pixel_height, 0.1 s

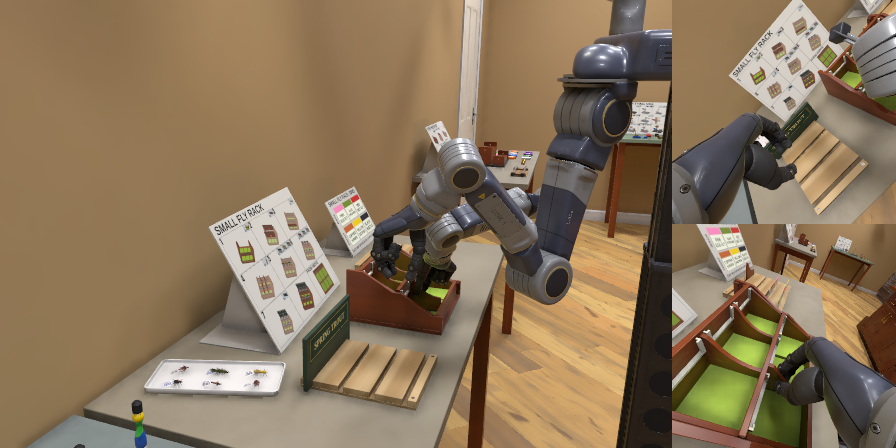R 194 506 1268, -29 94 17, 47 -2 88, 0, tips 16 38 125, 23 53 126, 7 54 125, -10 42 56, -22 41 51. L 114 357 980, 0 100 0, 81 0 -59, 24, tips 15 -27 124, 23 -66 126, 7 -66 125, -10 -40 66, -22 -39 59. Base. Camera 576, 0 26 96, 100 0 0

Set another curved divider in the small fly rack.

R418288070503495499499t503522491i497487495m499491495r500500500l501500500 L399271219500500500501t500501500i499499500r500500499l500500500
